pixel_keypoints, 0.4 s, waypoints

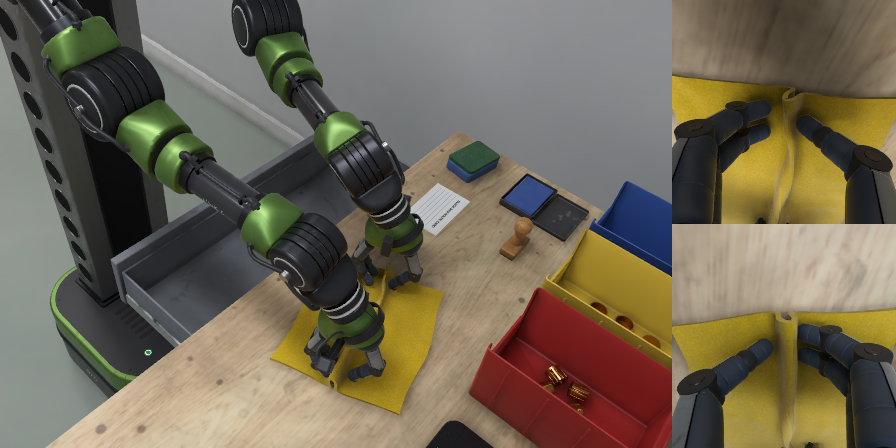R 9 213 895, -10 69 71, -92 -34 20, 20, tips 0 -18 144, 12 19 145, -12 19 145. L 79 91 1021, -10 69 72, 92 34 -20, 22, tips 0 19 144, 12 -19 145, -12 -19 145. Camera 1706, 10 -69 -72

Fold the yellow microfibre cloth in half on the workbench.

R514647504525729501485704507t500486501i500511501m500511501 L556509504563592501527572506t500513501i500488501m500488501
